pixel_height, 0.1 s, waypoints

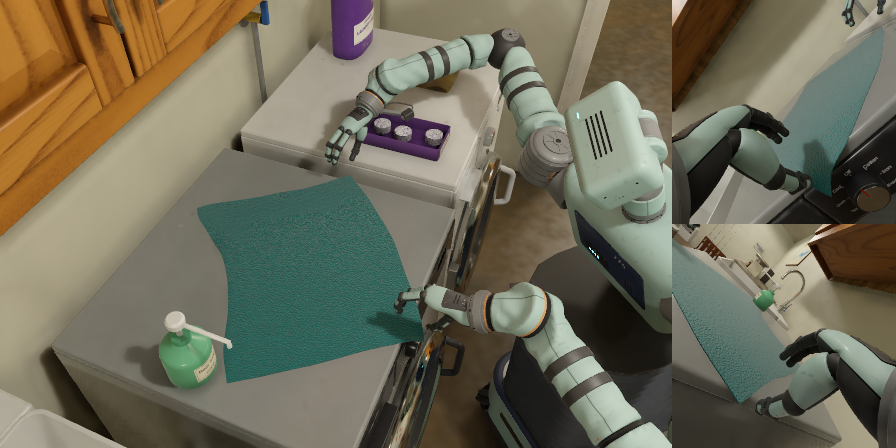R -8 839 1012, -31 89 -34, -60 -46 -65, 56, tips 12 5 104, 18 74 105, 4 73 105. L 117 839 591, -42 89 18, 82 46 -35, 54, tips 12 -6 105, 18 -73 106, 4 -72 106. Camera 892, -2 72 69, 100 3 0

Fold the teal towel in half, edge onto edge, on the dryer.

R344157052500499499501t500499500i500501500m500500500 L419315052500499500503t500502500i500499500m500499500
